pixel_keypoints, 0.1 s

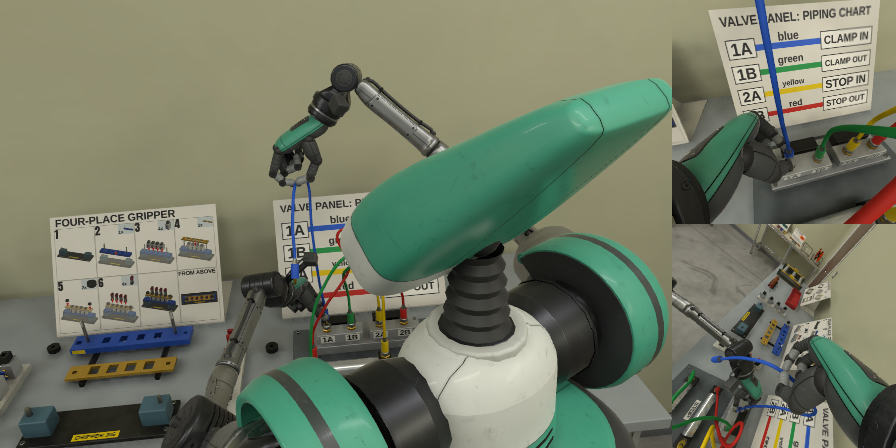R -72 -71 1006, 6 91 42, -100 7 0, 0, tips 19 44 107, 20 59 108, 6 45 63, -10 43 56, -22 42 51. L -30 197 1179, 59 68 43, 16 42 -89, 3, tips 15 -33 124, 16 -57 126, 7 -45 63, -10 -43 56, -22 -42 51. Base. Camera 1673, -6 -89 -45

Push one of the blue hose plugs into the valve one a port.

R455351500t500509494i501490495m500500500r500500500l500500500 L452583501486636504485630499t502482494i503516494m500500501r500500500l500500500 B500500500
